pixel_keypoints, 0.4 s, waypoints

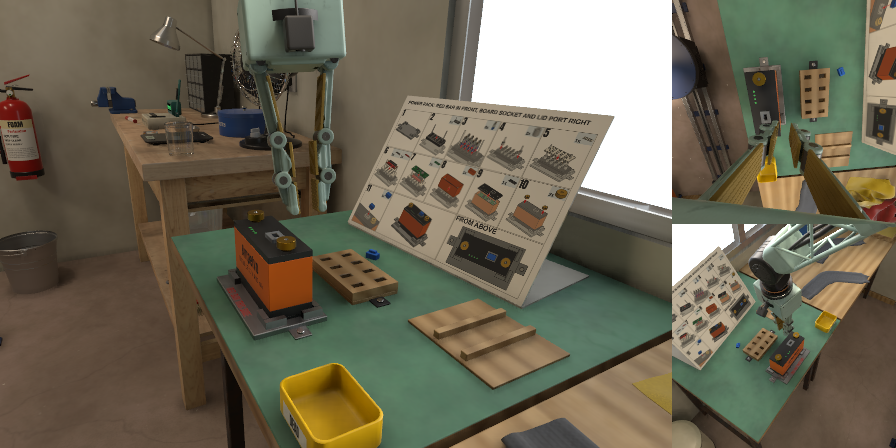R -41 -39 585, 8 98 19, 96 -12 24, 22. Camera 325, 2 -94 -34

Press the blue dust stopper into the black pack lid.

R474336684488450622512439633
